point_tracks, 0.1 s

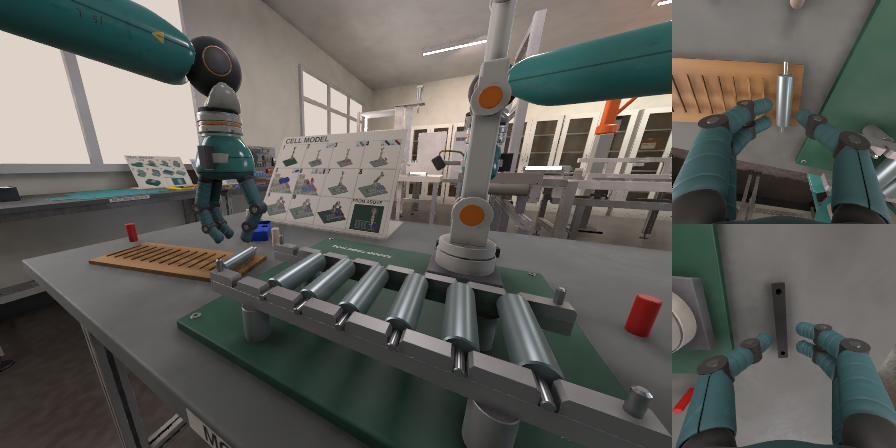R 266 -1 445, 2 95 31, 36 -29 89, 26, tips 0 -22 145, 12 21 147, -12 21 146. L -168 13 370, 1 97 25, 97 6 -24, 26, tips 0 22 145, 12 -20 146, -12 -22 147. Base. Head -2 15. Camera 163, 0 -97 -26
0: (479.9, 159.6, 0.408)
1: (471.1, 225.9, 0.424)
2: (467.2, 219.1, 0.465)
3: (0.000, -0.022, 0.145)
4: (0.012, 0.021, 0.147)
5: (-0.012, 0.021, 0.146)
10: (223.6, 155.1, 0.339)
11: (245.3, 231.9, 0.364)
12: (221.4, 230.0, 0.375)
13: (0.000, 0.022, 0.145)
14: (0.012, -0.020, 0.146)
15: (-0.012, -0.022, 0.147)
base: (0.000, 0.000, 0.000)
head: (-0.032, 0.260)

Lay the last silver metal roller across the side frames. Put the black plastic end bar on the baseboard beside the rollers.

0: (477.1, 172.1, 0.414)
1: (468.4, 237.0, 0.430)
2: (464.8, 229.3, 0.471)
4: (0.012, 0.020, 0.146)
10: (226.3, 170.3, 0.345)
11: (246.9, 244.9, 0.371)
12: (223.6, 242.5, 0.381)
15: (-0.012, -0.021, 0.147)
